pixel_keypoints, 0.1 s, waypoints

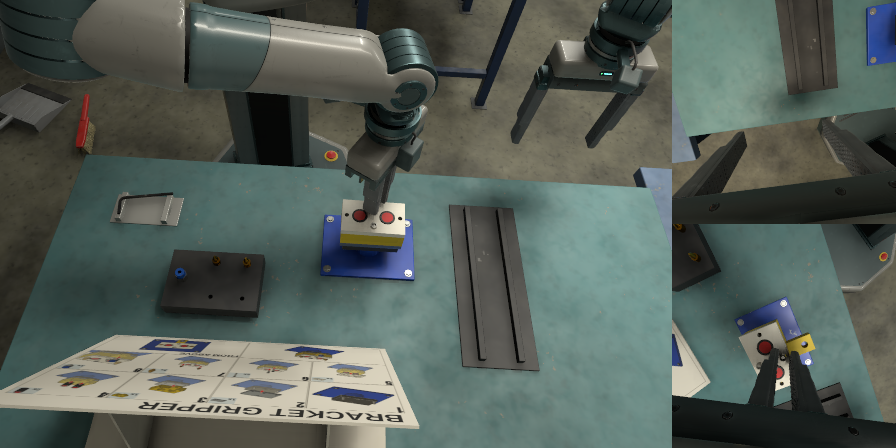R 62 -37 763, -4 51 86, 56 -70 44, 16. L 354 -143 787, -4 51 86, -100 -6 -1, 112. Base. Camera 756, 3 -51 -86

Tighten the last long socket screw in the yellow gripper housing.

R548390502542480499535448504 L752283500676364500756371500 B501500500
